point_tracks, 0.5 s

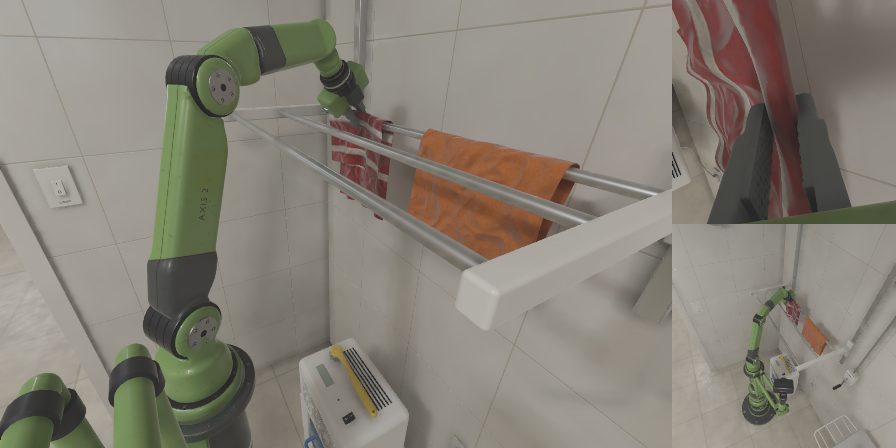R 63 -253 759, 42 36 83, 65 -76 0, 18. Camera 1416, 0 -89 -46
0: (341.1, 86.5, 0.659)
1: (355.4, 127.6, 0.759)
2: (365.4, 116.0, 0.759)

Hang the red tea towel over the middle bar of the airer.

0: (337.0, 81.4, 0.650)
1: (354.5, 121.0, 0.750)
2: (359.8, 114.9, 0.750)
